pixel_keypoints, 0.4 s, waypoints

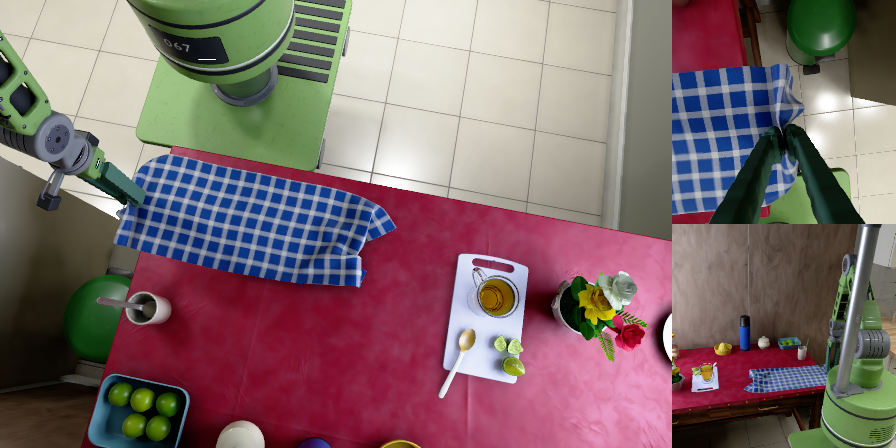R -438 -62 995, 0 23 97, -98 -19 5, 3. Camera 1735, 0 -23 -97

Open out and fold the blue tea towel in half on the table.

R267427500298455500291453500
